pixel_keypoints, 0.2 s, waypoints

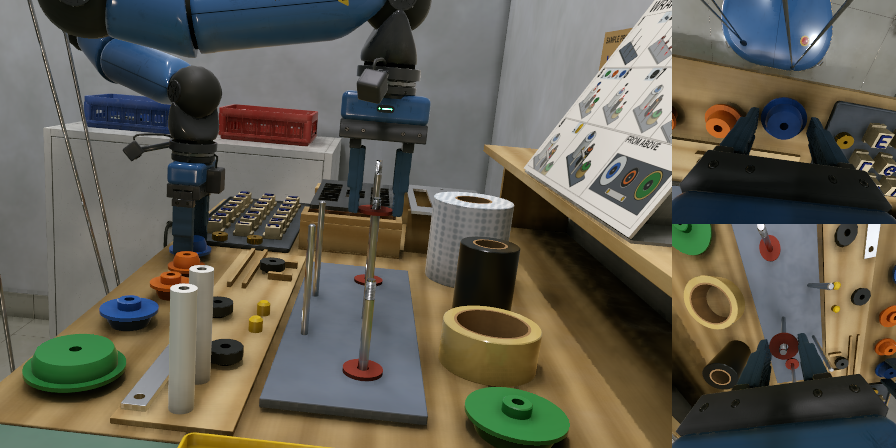R 46 -25 730, -8 97 23, -99 -9 5, 39. L -223 24 979, -8 97 24, 7 -23 97, 68. Base. Camera 303, 8 -97 -24

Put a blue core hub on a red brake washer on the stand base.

R548328505558487506516481505 L357406500359516480350528520 B500500500
